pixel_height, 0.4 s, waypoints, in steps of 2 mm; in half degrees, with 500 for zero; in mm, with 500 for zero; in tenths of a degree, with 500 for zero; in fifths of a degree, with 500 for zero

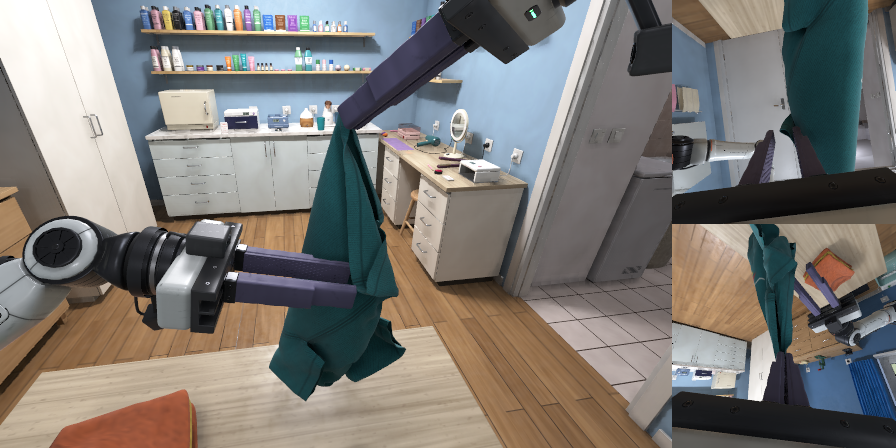R 20 41 324, -66 60 46, -66 -17 -73, 2. L 5 214 275, 97 21 9, -9 1 100, 32. Base. Head -8 27. Camera 1399, 0 45 89, 100 0 0

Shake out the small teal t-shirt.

R355111679500500500499 L344286591501474499503 B500500500
